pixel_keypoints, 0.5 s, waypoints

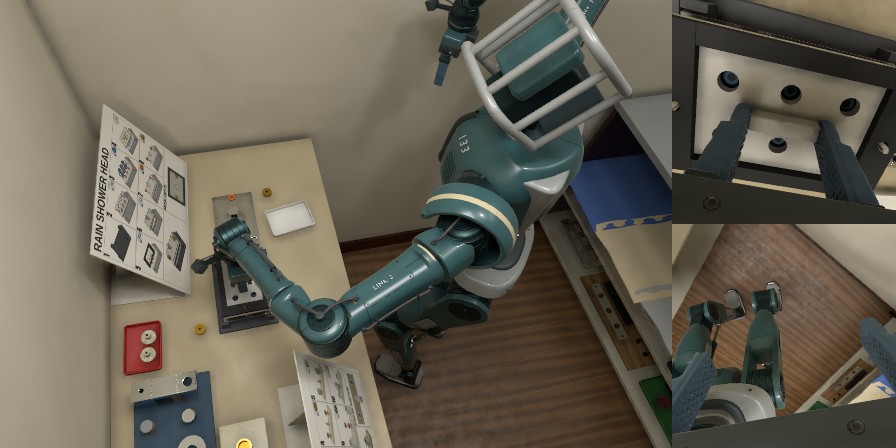R 279 -396 1253, -6 52 85, 46 -75 48, 110. L -230 130 1216, -7 51 86, -23 -84 49, 49. Base. Camera 1195, 6 -52 -85

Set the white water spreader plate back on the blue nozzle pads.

R623202500 L400548508404566506407597510 B500500500
